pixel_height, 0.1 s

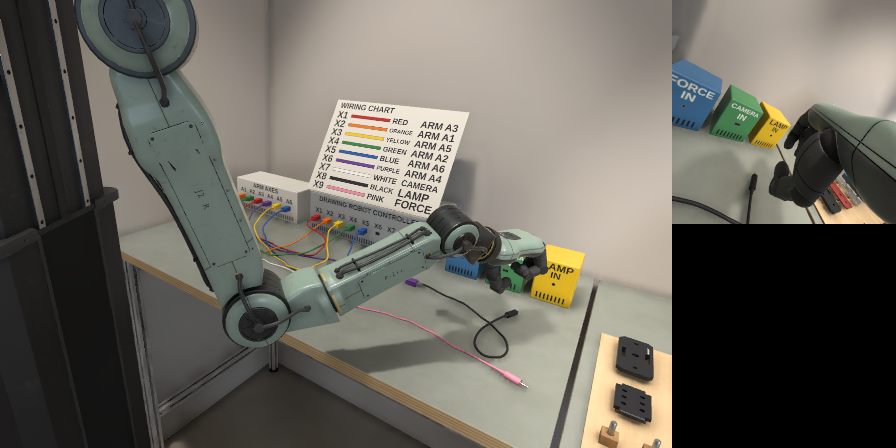R 388 398 759, 41 89 21, 81 -46 37, 13, tips 23 34 129, 23 79 131, 8 52 89, -14 48 79. Base. Camera 493, 2 36 93, 100 -4 0

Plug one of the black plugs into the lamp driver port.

R514281093508522506501t500500500i500500500m500500500r500500500 B500500500
